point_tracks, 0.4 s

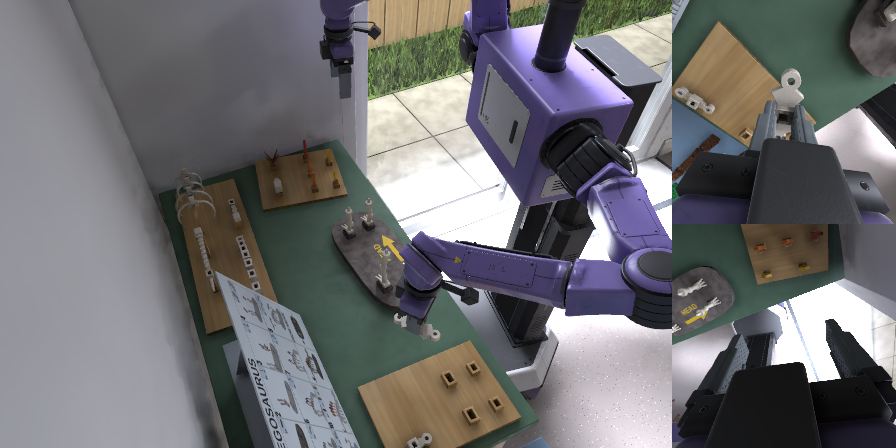R 12 -365 1294, 4 67 74, -22 -71 67, 94. L 163 199 1015, 4 68 74, 50 -65 57, 21. Base. Camera 1822, -4 -67 -74
0: (337.9, 37.4, 1.206)
1: (344.7, 93.5, 1.257)
2: (334.8, 70.2, 1.332)
10: (421.0, 286.6, 0.927)
11: (420.0, 313.5, 1.027)
12: (411.6, 329.1, 1.004)
base: (0.000, 0.000, 0.000)

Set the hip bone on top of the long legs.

0: (338.0, 37.3, 1.206)
1: (344.8, 93.4, 1.257)
2: (334.9, 70.1, 1.332)
10: (419.5, 263.3, 0.934)
11: (415.1, 295.6, 1.029)
12: (414.3, 303.7, 1.016)
